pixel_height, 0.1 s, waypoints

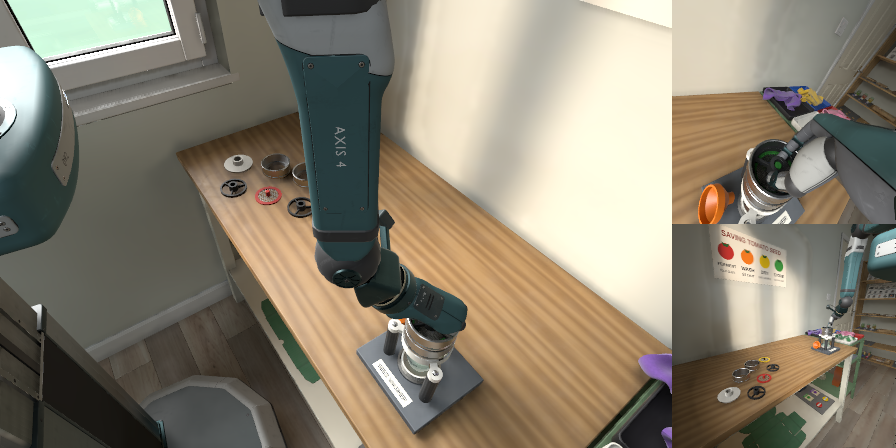R 153 542 313, 14 94 29, 90 0 -44, 8, tips 15 30 124, 16 63 125, 7 44 66. Camera 718, 0 72 69, 100 0 0

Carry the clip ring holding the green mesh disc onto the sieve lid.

R432318180500500500492t501509498i501491498m500500497
